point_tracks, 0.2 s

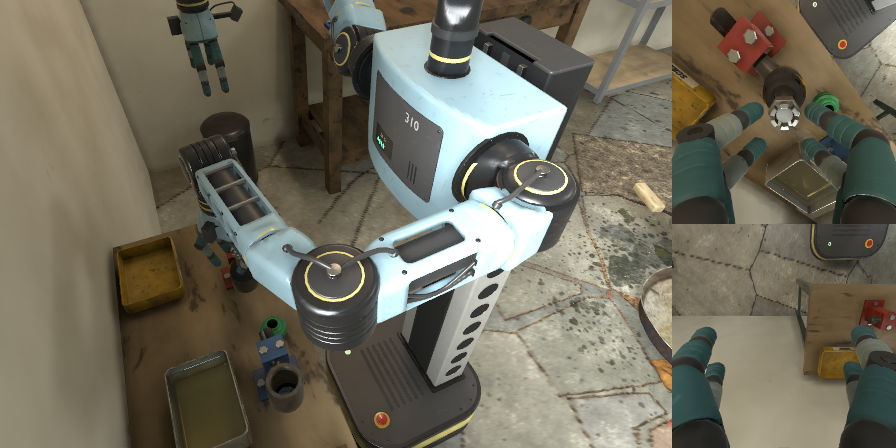R -271 -321 919, 0 69 72, 41 66 -63, 112, tips 19 -66 131, 19 66 131, -19 66 131, -19 -66 131. L -190 61 797, 0 69 72, 94 25 -24, 34, tips 19 25 131, 19 -25 131, -19 -25 131, -19 25 131. Base. Camera 778, 0 -69 -72
0: (194.4, 14.1, 0.833)
1: (201.3, 59.7, 0.961)
2: (214.9, 86.9, 0.878)
3: (0.019, -0.066, 0.131)
4: (0.019, 0.066, 0.131)
5: (-0.019, 0.066, 0.131)
6: (-0.019, -0.066, 0.131)
10: (219.7, 209.6, 0.710)
11: (245.5, 259.9, 0.790)
12: (219.6, 252.0, 0.803)
13: (0.019, 0.025, 0.131)
14: (0.019, -0.025, 0.131)
15: (-0.019, -0.025, 0.131)
16: (-0.019, 0.025, 0.131)
base: (0.000, 0.000, 0.000)

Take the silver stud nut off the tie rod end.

0: (194.5, 14.2, 0.833)
1: (201.3, 59.7, 0.961)
2: (214.9, 87.0, 0.878)
10: (219.7, 209.6, 0.710)
11: (243.0, 259.1, 0.791)
12: (222.0, 252.8, 0.802)
13: (0.019, 0.022, 0.131)
14: (0.019, -0.021, 0.131)
15: (-0.019, -0.022, 0.131)
16: (-0.019, 0.022, 0.131)
